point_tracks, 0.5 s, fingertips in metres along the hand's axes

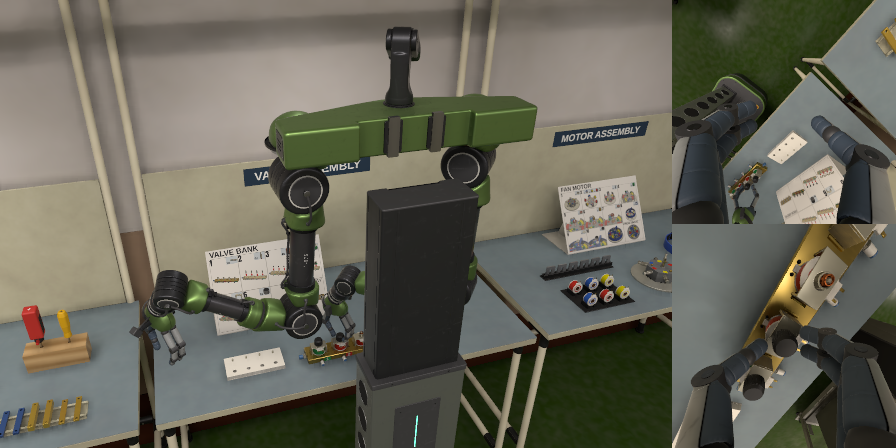R 12 372 1860, 13 91 40, 81 13 -57, 35, tips 0 -27 146, 12 25 146, -12 25 146. L -441 331 1432, 0 88 48, -79 -29 54, 60, tips 0 39 145, 12 -38 146, -12 -38 147. Base. Camera 2111, 0 -88 -48
0: (333.8, 303.0, 1.812)
1: (332.0, 331.3, 1.876)
2: (345.4, 335.3, 1.844)
3 thumb: (0.000, -0.027, 0.146)
4 index: (0.012, 0.025, 0.146)
5 middle: (-0.012, 0.025, 0.146)
10: (158.0, 313.3, 1.375)
11: (155.8, 344.0, 1.454)
12: (174.9, 356.8, 1.410)
13 thumb: (0.000, 0.039, 0.145)
14 index: (0.012, -0.038, 0.146)
15 middle: (-0.012, -0.038, 0.147)
base: (0.000, 0.000, 0.000)

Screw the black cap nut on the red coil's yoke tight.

0: (334.0, 303.1, 1.812)
1: (333.4, 331.8, 1.872)
2: (344.1, 334.9, 1.847)
3 thumb: (0.000, -0.021, 0.146)
4 index: (0.012, 0.020, 0.146)
5 middle: (-0.012, 0.020, 0.146)
10: (157.9, 313.3, 1.375)
11: (155.6, 344.0, 1.454)
12: (174.9, 356.8, 1.410)
14 index: (0.012, -0.037, 0.146)
